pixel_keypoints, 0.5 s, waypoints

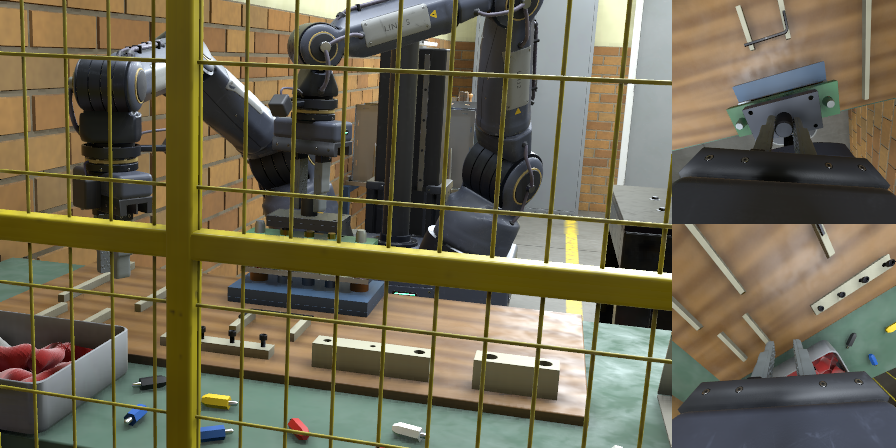R -278 52 1057, -3 98 20, 71 16 -68, 26. L -38 -32 1244, -4 98 20, -82 -14 55, 25. Base. Camera 376, 4 -98 -20

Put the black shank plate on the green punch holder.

R276418500 L476352501468473496479476506 B500500500
